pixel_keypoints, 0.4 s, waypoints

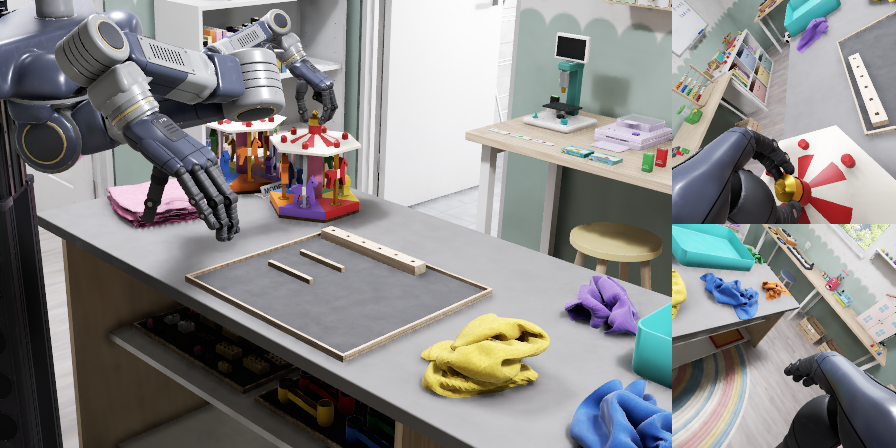R -184 -5 1224, -1 94 35, 93 13 -34, 96, tips 15 -12 123, 21 106 124, 4 106 125, -13 107 122, -28 104 102. L -51 -254 2341, -1 93 36, -94 -14 32, 27, tips 13 -25 124, 24 -66 125, 6 -66 126, -10 -42 56, -22 -42 51. Base. Camera 816, 2 -94 -35

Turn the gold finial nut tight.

R349355500t500500500 L479267500467343493489340507t501503500i500495500m500494499r500501508l501502506 B500500500
